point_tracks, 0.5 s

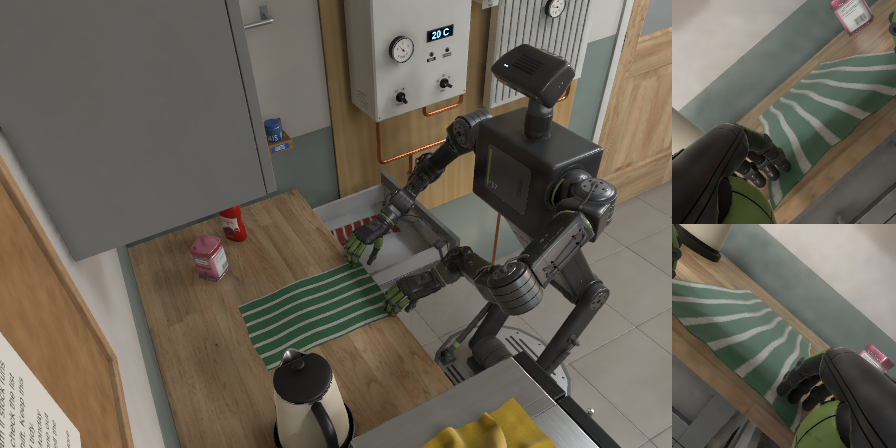R 80 117 1592, -28 89 36, -74 4 -67, 51, tips 15 14 124, 21 80 125, 5 80 126, -13 80 122, -28 82 110. L 170 228 1440, -35 79 49, 90 15 40, 50, tips 15 -14 125, 21 -79 126, 4 -80 125, -13 -80 122, -28 -82 110. Base. Camera 2002, -9 -78 -62
0: (373.3, 226.4, 1.550)
1: (369.3, 260.4, 1.616)
2: (352.9, 262.5, 1.569)
3: (0.015, 0.014, 0.124)
4: (0.021, 0.080, 0.125)
5: (0.005, 0.080, 0.126)
6: (-0.013, 0.080, 0.122)
7: (-0.028, 0.082, 0.110)
10: (415.6, 273.4, 1.381)
11: (407.7, 307.1, 1.455)
12: (385.8, 304.8, 1.426)
13: (0.015, -0.014, 0.125)
14: (0.021, -0.079, 0.126)
15: (0.004, -0.080, 0.125)
16: (-0.013, -0.080, 0.122)
17: (-0.028, -0.082, 0.110)
base: (0.000, 0.000, 0.000)

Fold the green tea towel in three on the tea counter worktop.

0: (378.2, 226.1, 1.562)
1: (371.4, 261.0, 1.622)
2: (356.0, 261.3, 1.573)
5: (0.004, 0.077, 0.125)
7: (-0.028, 0.082, 0.109)
10: (421.7, 273.3, 1.391)
11: (410.0, 307.3, 1.461)
12: (389.6, 303.5, 1.431)
15: (0.004, -0.078, 0.125)
